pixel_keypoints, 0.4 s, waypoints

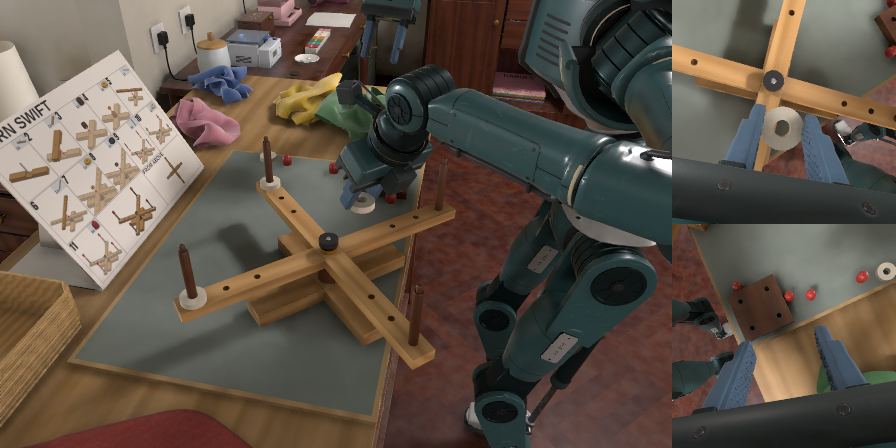R 91 -353 1138, -22 96 16, -90 -27 34, 54. L 35 -41 764, -27 44 85, 83 -33 44, 34. Base. Camera 645, 0 -80 -59

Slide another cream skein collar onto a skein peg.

R556159500560252499525242501 L633502309591564328578573346 B500500500
